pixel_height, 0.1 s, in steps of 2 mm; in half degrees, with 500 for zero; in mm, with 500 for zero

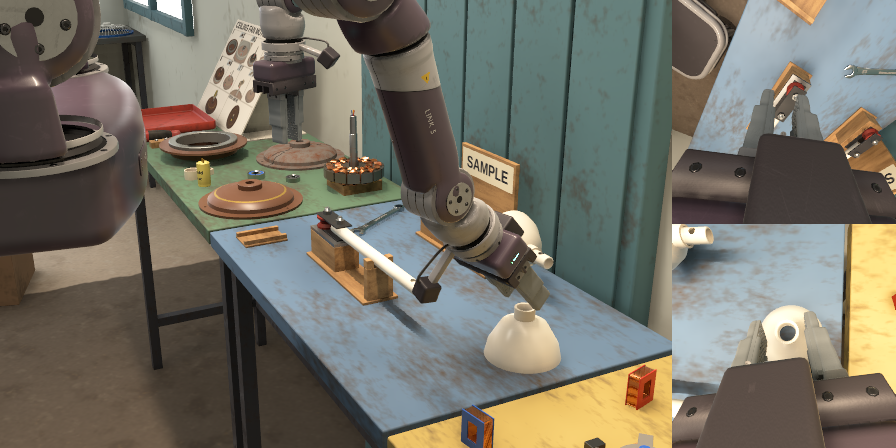R 229 453 964, 55 73 40, 59 0 -81, 40. L -88 334 1331, 0 100 0, 70 0 72, 21. Camera 1368, -1 35 94, 100 2 0

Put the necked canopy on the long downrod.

R524298450500500500500 L286133517500500500500
